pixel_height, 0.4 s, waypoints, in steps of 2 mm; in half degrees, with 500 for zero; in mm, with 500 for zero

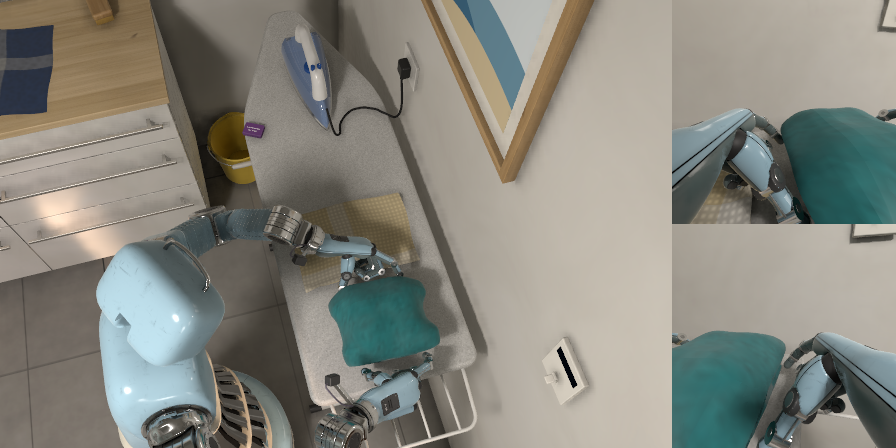R 115 1401 383, -17 77 62, 97 0 26, 72, tips 16 23 126, 17 156 127, 7 69 81, -9 63 71, -21 61 63. L 65 1400 561, 16 76 -62, -97 0 -26, 73, tips 16 -23 126, 17 -156 128, 7 -69 81, -10 -63 71, -21 -61 63. Camera 2337, -1 89 45, 100 1 0

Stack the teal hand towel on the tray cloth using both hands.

R385332468500500500501t501499500i500499500m500500500r500500500l501500500 L361256469500500500501t500500500i500500499m500500500r500500500l501500500
